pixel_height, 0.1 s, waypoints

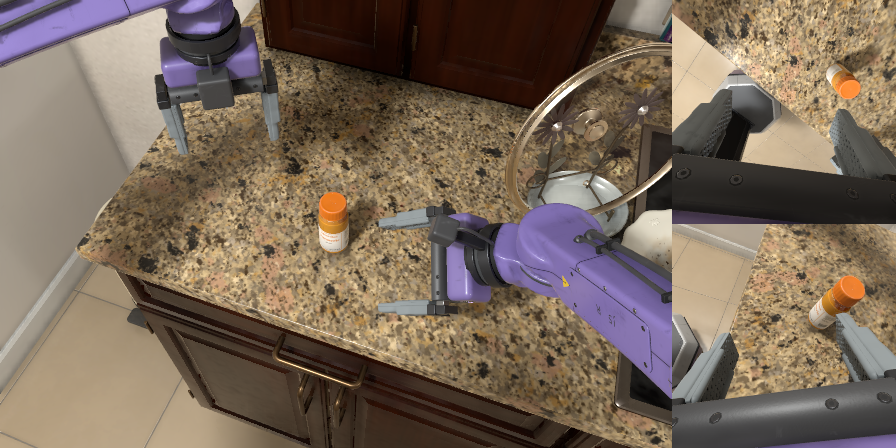R 64 626 375, -73 62 29, 3 -40 92, 94. L -131 493 476, -1 100 0, 98 1 21, 94. Camera 748, -1 82 57, 100 1 0

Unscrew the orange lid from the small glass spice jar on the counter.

R379263099496526525500 L265141232500530499500
